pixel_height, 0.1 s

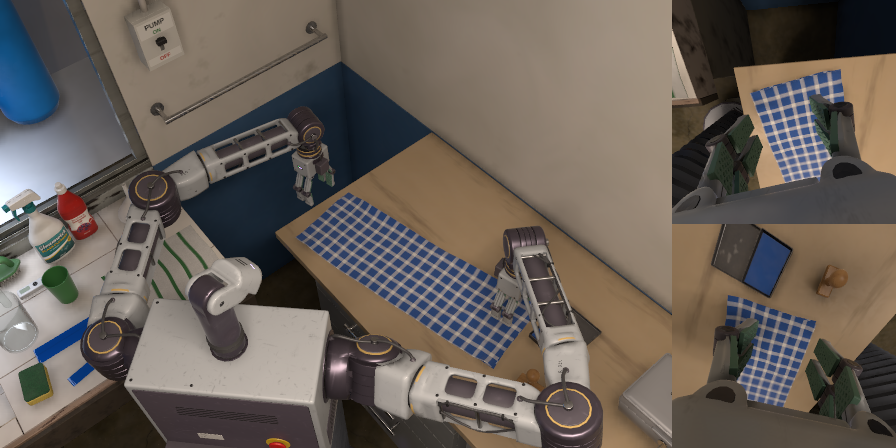R 293 1378 829, 0 100 0, -65 0 -76, 74. L -169 1378 1218, 1 100 0, 65 -1 76, 73. Camera 1552, -6 78 62, 100 8 0

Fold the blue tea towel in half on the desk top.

R510303175 L314187175
